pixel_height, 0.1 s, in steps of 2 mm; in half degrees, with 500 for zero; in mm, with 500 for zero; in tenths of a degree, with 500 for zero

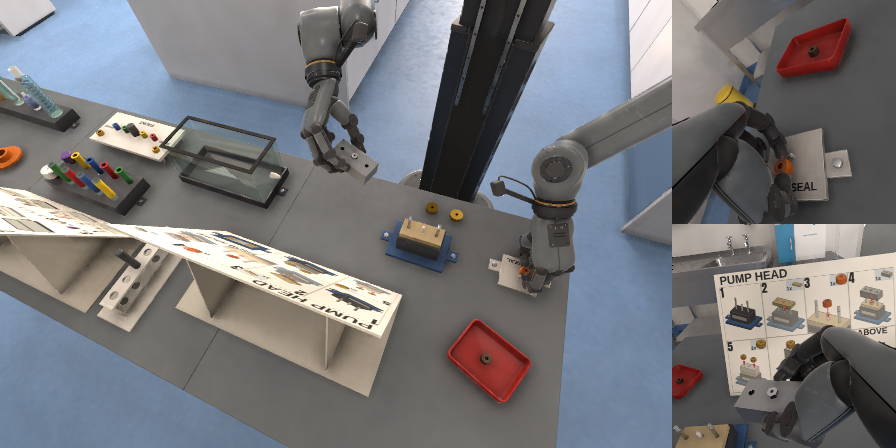R -13 443 418, 51 74 -44, -65 0 -76, 32, tips 17 20 124, 25 69 125, 6 69 125, -14 42 56. L 321 633 265, 0 100 0, -6 0 100, 3, tips 17 -33 107, 25 -62 108, 6 -44 69, -13 -41 61. Base. Camera 1420, -7 85 53, 100 8 0

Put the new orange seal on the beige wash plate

R348155489500500500485t503521495i499489497m500490496r500500500 L526269399500500500497t501497499i500505498m500500497r500500498 B500500500
